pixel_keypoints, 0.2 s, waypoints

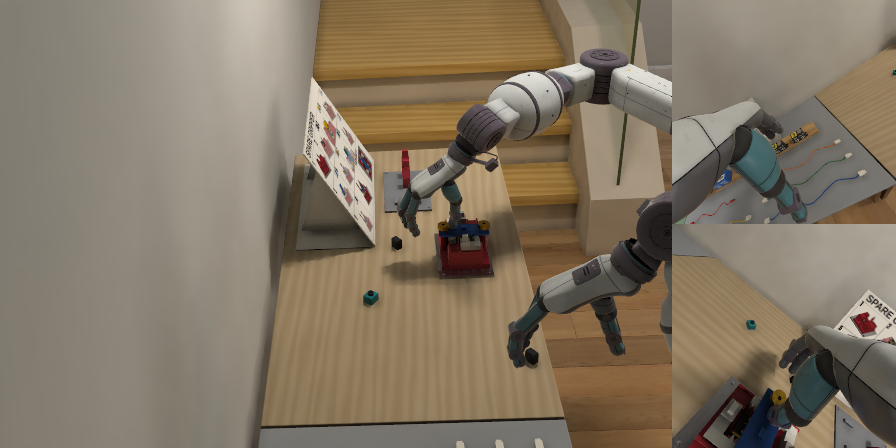R 220 1 2109, 7 83 55, -99 12 -6, 67, tips 21 11 153, 34 98 154, 9 99 154. L 339 180 1347, 7 84 54, 100 -5 -5, 119, tips 21 14 152, 30 -130 154, 6 -130 154. Base. Camera 1257, -7 -84 -54

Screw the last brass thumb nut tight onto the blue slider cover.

R593432500609497499579501500t504511500i500500500m500500500 L735585500 B500500500
